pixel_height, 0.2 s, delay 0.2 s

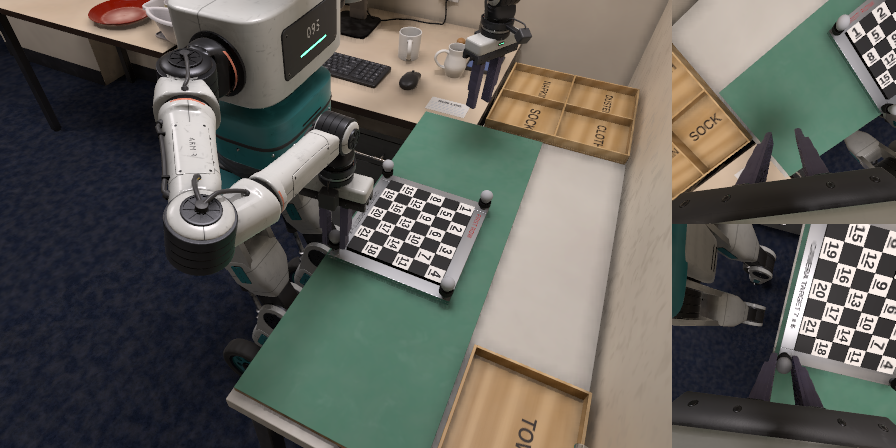R -5 722 653, -1 100 0, 93 1 -38, 26. L 349 641 1041, 0 100 0, -83 0 -55, 40. Base. Camera 788, 0 72 69, 100 1 0

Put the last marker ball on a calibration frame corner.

R335239063500500500495 L478098147 B500500500
